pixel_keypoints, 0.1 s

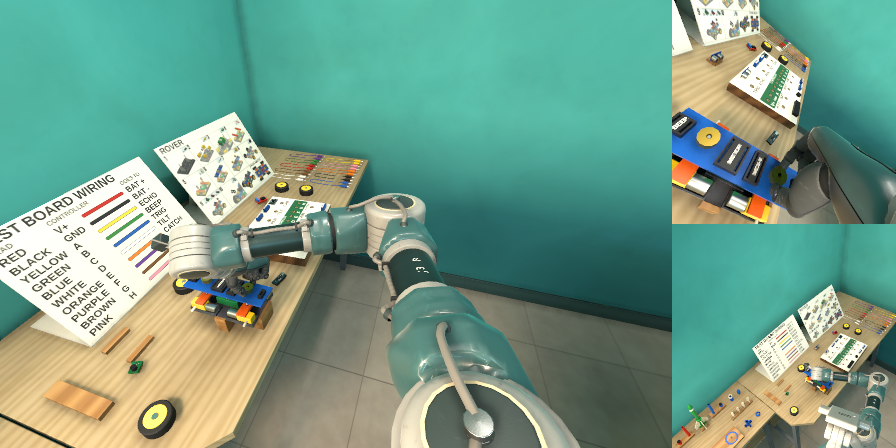R -197 139 655, 0 80 60, 36 -56 75, 10, tips 15 30 124, 15 65 125, 7 45 62, -10 43 56, -22 42 51. Base. Head -53 37. Camera 1382, 0 -80 -60

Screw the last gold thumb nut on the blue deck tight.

R400531499408595506413587494t504517495i503483494r500500500l500500500 B500500500 E501500
